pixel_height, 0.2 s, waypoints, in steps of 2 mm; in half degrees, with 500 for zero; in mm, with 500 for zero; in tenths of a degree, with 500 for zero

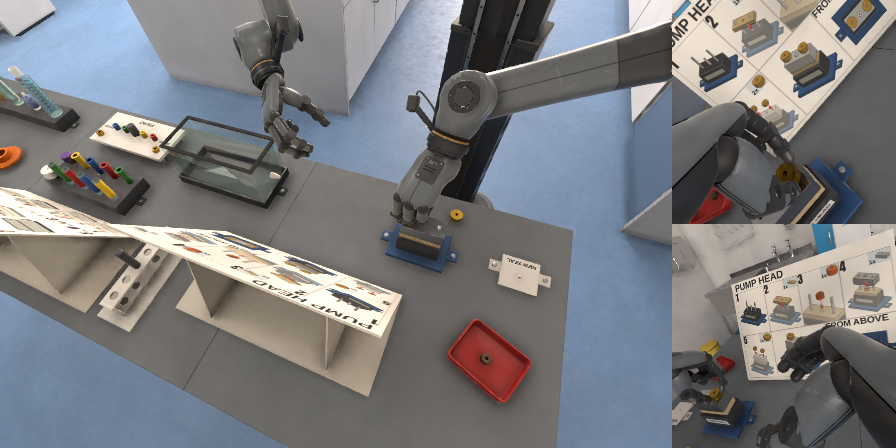R -82 449 489, 76 55 -34, -42 1 -91, 62, tips 17 7 124, 27 86 124, 6 86 124, -13 40 66. L 96 529 348, 2 100 0, 62 -1 79, 7, tips 15 -29 123, 25 -63 124, 6 -44 70, -13 -41 61. Base. Camera 1420, -7 85 53, 100 8 0

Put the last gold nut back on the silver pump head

R313134485500500500501t500500500i500500500m500500500r500500500 L411214446502556501493t502500500i500499500m500500502r500500502 B500500500
